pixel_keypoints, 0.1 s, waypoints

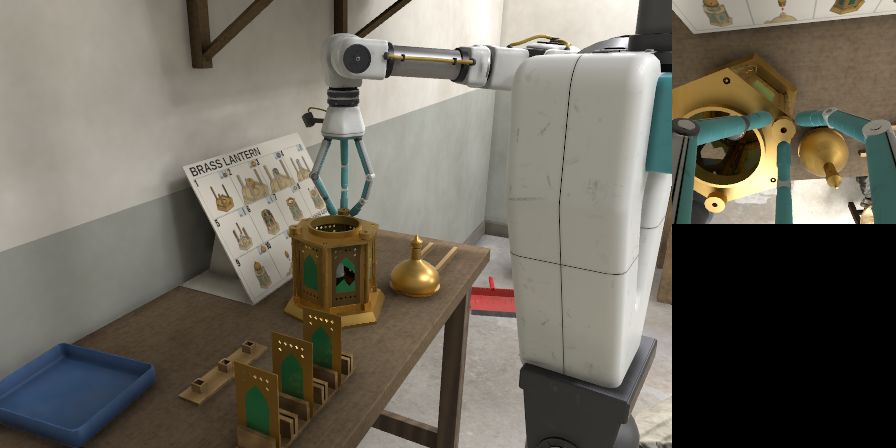R 15 -30 1082, 1 94 34, 89 -16 42, 29, tips 0 -21 200, 18 10 199, -18 10 199. Base. Camera 511, -1 -94 -33

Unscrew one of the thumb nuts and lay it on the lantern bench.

R506388500497479502515474498t500506500i496498500m504498500 B500499500
